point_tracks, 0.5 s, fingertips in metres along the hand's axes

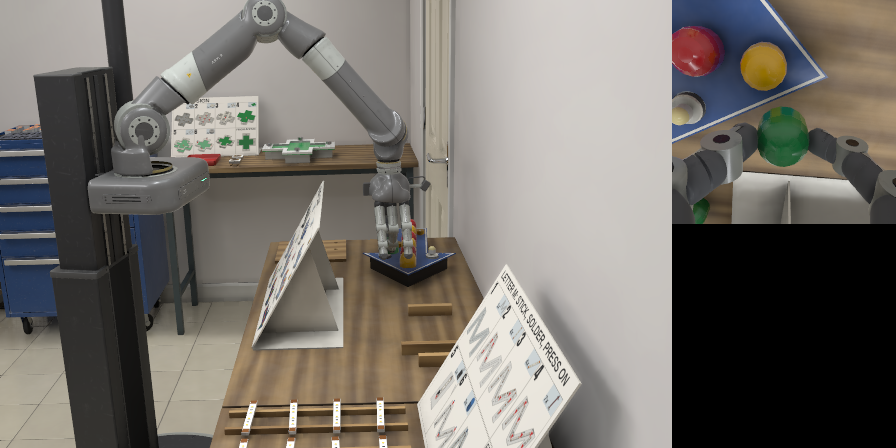R 136 43 1932, 4 97 25, 7 24 -97, 35, tips 0 -31 175, 30 95 176, 0 27 177, -30 105 172. Base. Camera 700, -3 -96 -28
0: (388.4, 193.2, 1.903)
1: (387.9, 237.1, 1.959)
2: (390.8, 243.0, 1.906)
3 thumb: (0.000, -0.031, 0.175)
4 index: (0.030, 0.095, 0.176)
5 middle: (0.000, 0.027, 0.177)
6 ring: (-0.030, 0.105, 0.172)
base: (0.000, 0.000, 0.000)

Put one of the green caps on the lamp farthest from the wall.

0: (383.1, 187.8, 1.998)
1: (383.9, 230.5, 2.048)
2: (383.3, 234.5, 2.009)
3 thumb: (0.000, -0.013, 0.169)
5 middle: (0.000, 0.000, 0.167)
6 ring: (-0.030, 0.107, 0.171)
